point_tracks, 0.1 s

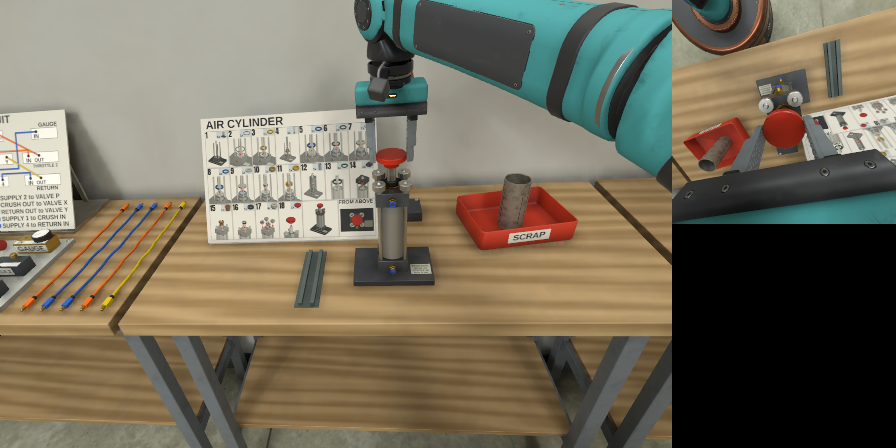R 96 -122 666, 9 83 55, -99 3 12, 53. Base. Camera 539, -9 -83 -56
0: (389.5, 81.7, 0.600)
1: (411.4, 151.9, 0.662)
2: (369.3, 154.0, 0.670)
base: (0.000, 0.000, 0.000)

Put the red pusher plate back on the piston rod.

0: (389.5, 78.1, 0.597)
1: (408.6, 149.1, 0.660)
2: (372.1, 150.9, 0.667)
